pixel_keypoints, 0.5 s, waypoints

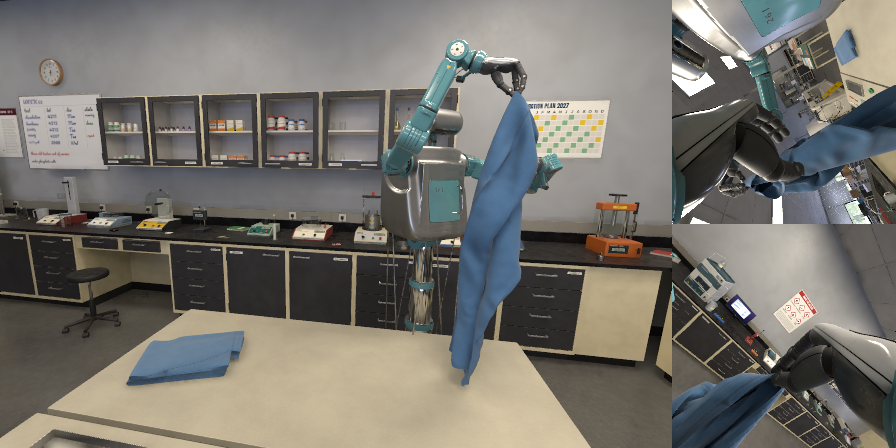R 557 -405 964, 42 91 -8, 87 -42 -26, 0, tips 14 37 125, 21 47 125, 2 47 126. L 689 -183 1159, -44 36 -82, 89 24 -38, 46, tips 15 -16 125, 21 -77 125, 4 -78 125. Base. Camera 778, 1 -98 -18

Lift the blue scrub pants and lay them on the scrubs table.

R660251500674304500681299500t505531486i498482491m503490494 L683414500692426502675422498t500500500i500500500m500500500 B500500500
